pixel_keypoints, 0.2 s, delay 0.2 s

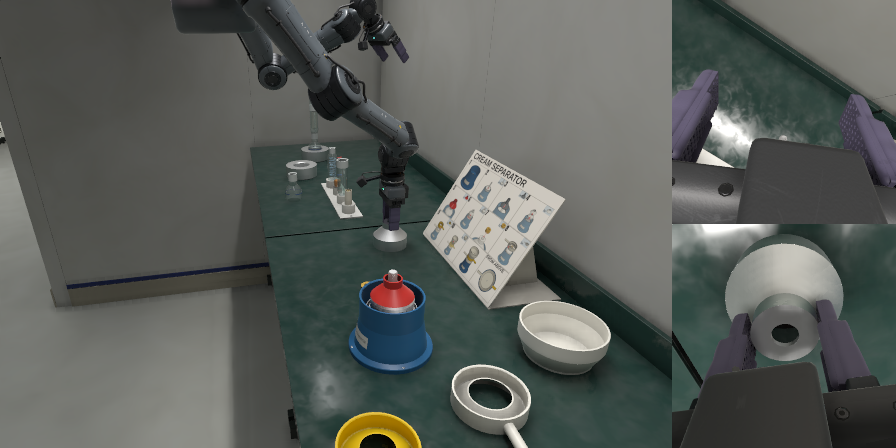R 162 -5 1395, 2 91 41, 21 40 -89, 48. L 199 -573 1612, 55 53 65, 58 31 -75, 94. Base. Camera 642, -2 -91 -41

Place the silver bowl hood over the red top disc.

R555438499551490496557501502 L539209500 B500500500
